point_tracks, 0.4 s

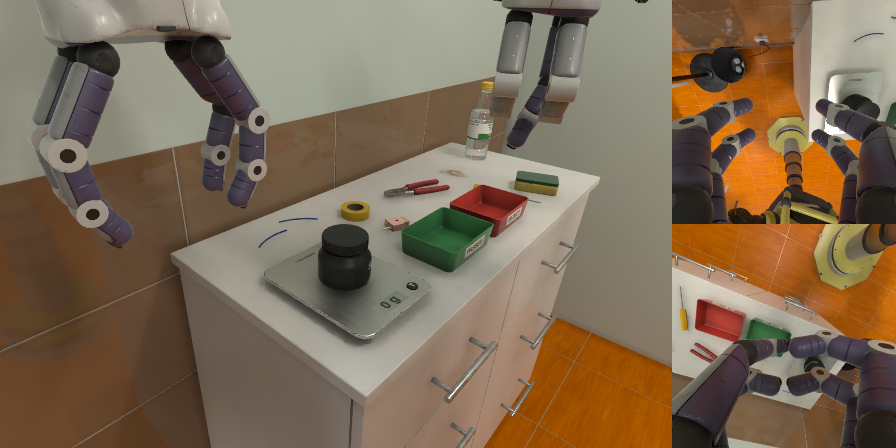R 258 -129 600, -3 89 46, -34 42 -84, 0, tips 0 0 235, 29 18 173, -29 17 173, -29 -18 173. L -178 -30 455, -1 89 46, 73 -30 61, 104, tips 30 65 235, 29 -65 235, -29 -65 235, -29 65 234. Camera 1217, 2 -89 -46
0: (537.7, 39.5, 0.545)
1: (516.8, 130.0, 0.608)
2: (517.0, 133.4, 0.592)
3: (0.000, 0.000, 0.235)
4: (0.029, 0.018, 0.173)
5: (-0.029, 0.017, 0.173)
6: (-0.029, -0.018, 0.173)
10: (148.5, 77.8, 0.399)
11: (221.2, 180.8, 0.492)
12: (108.3, 211.3, 0.417)
13: (0.030, 0.065, 0.235)
14: (0.029, -0.065, 0.235)
15: (-0.029, -0.065, 0.235)
16: (-0.029, 0.065, 0.234)

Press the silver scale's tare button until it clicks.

0: (537.3, 39.5, 0.545)
1: (516.6, 125.8, 0.630)
2: (517.3, 138.1, 0.570)
3: (0.012, -0.050, 0.247)
4: (0.029, 0.049, 0.222)
5: (-0.029, 0.049, 0.222)
6: (-0.029, -0.049, 0.221)
10: (148.8, 77.6, 0.399)
11: (221.5, 180.6, 0.492)
12: (108.4, 211.1, 0.417)
13: (0.030, 0.066, 0.234)
